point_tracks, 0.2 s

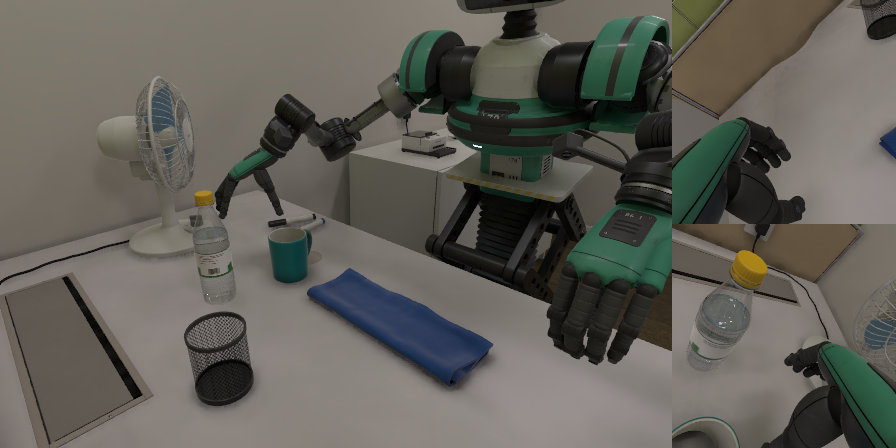R -179 -26 852, 2 92 38, -100 4 -4, 96, tips 15 -12 123, 21 106 124, 4 106 125, -12 107 121, -28 104 102. L 259 111 431, 3 92 40, 79 -26 55, 42, tips 15 -18 124, 21 -75 125, 4 -75 125, -13 -75 122, -27 -78 109. Camera 441, -3 -92 -39
0: (243.6, 154.1, 0.806)
1: (277.6, 209.3, 0.855)
2: (222.1, 211.7, 0.850)
3: (0.015, -0.012, 0.123)
4: (0.021, 0.106, 0.124)
5: (0.004, 0.106, 0.125)
6: (-0.012, 0.107, 0.121)
7: (-0.028, 0.104, 0.102)
10: (605.1, 224.4, 0.383)
11: (592.0, 316.5, 0.448)
12: (564.9, 340.2, 0.414)
13: (0.015, -0.018, 0.124)
14: (0.021, -0.075, 0.125)
15: (0.004, -0.075, 0.125)
16: (-0.013, -0.075, 0.122)
17: (-0.027, -0.078, 0.109)

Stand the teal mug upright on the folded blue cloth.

0: (255.6, 155.6, 0.794)
1: (289.4, 211.6, 0.842)
2: (233.1, 213.9, 0.838)
3: (0.015, -0.013, 0.123)
4: (0.021, 0.107, 0.124)
5: (0.004, 0.107, 0.125)
6: (-0.013, 0.107, 0.122)
7: (-0.027, 0.104, 0.102)
10: (605.1, 224.7, 0.383)
11: (592.0, 316.7, 0.448)
12: (564.9, 340.5, 0.414)
15: (0.004, -0.076, 0.125)
17: (-0.028, -0.077, 0.109)
